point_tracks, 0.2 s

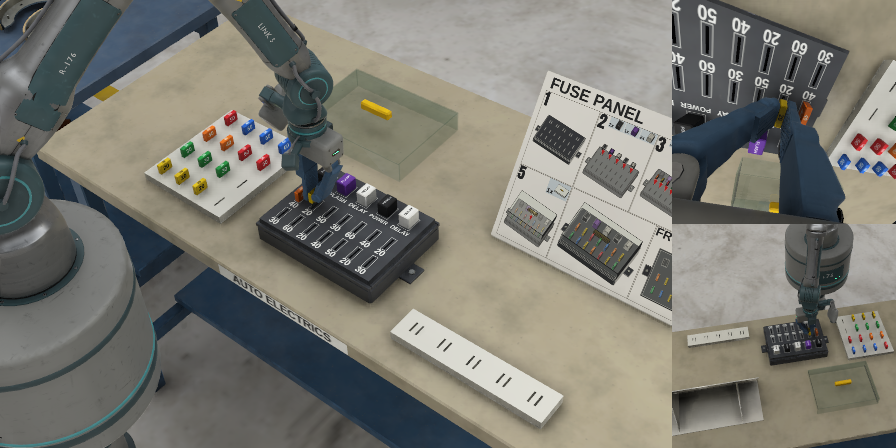R -40 -57 1694, 5 69 72, -76 -44 48, 8. Base. Camera 1221, -8 -71 -70
0: (308.0, 139.0, 1.608)
1: (318.4, 194.2, 1.687)
2: (306.6, 187.4, 1.700)
base: (0.000, 0.000, 0.000)

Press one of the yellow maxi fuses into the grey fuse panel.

0: (308.0, 143.0, 1.613)
1: (316.7, 196.9, 1.695)
2: (308.2, 192.0, 1.704)
